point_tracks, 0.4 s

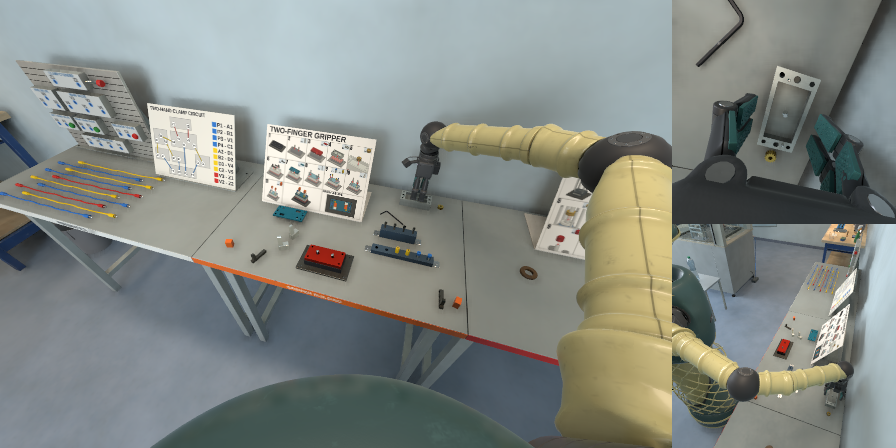R 324 -130 1028, 0 70 71, 31 -68 67, 75. Base. Head -6 45. Camera 705, 0 -70 -71
0: (425.0, 163.4, 0.942)
1: (416.3, 197.2, 0.996)
2: (418.8, 182.8, 1.059)
base: (0.000, 0.000, 0.000)
head: (-0.106, 0.790)

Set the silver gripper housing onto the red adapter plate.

0: (422.7, 170.2, 0.965)
1: (414.3, 202.9, 1.019)
2: (416.9, 188.6, 1.082)
